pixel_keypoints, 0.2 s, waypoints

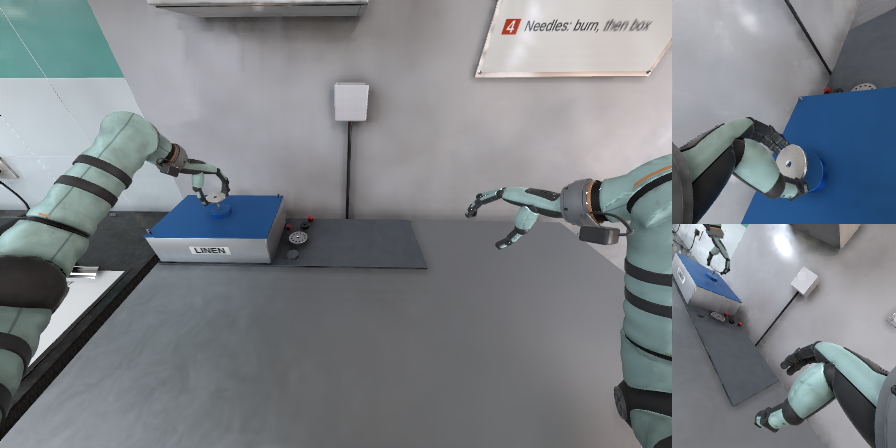R 280 6 418, -25 63 74, -39 -76 52, 62, tips 13 2 105, 18 77 105, 3 77 105. L -314 -71 585, 1 79 61, -50 53 -68, 44, tips 12 -11 105, 18 -67 105, 3 -67 105. Base. Head 1 27. Camera 447, 0 -80 -61

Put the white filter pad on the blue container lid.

R709429500666532496632478503m500501500 L363392505372467514388453496t501491499i500505500m500503500 E501500
